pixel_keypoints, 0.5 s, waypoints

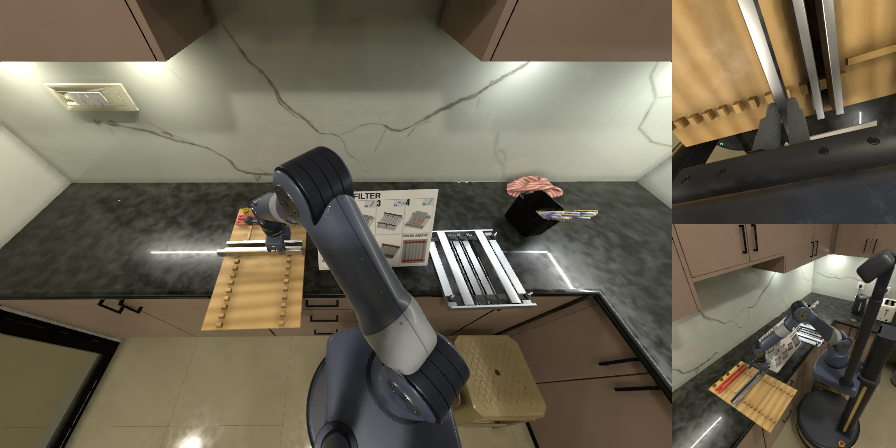R -195 91 806, 0 62 79, -3 -79 62, 11. Base. Head 0 52. Camera 786, 0 -62 -78

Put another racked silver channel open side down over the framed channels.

R474520342477559357478551352 B500500500 E500500
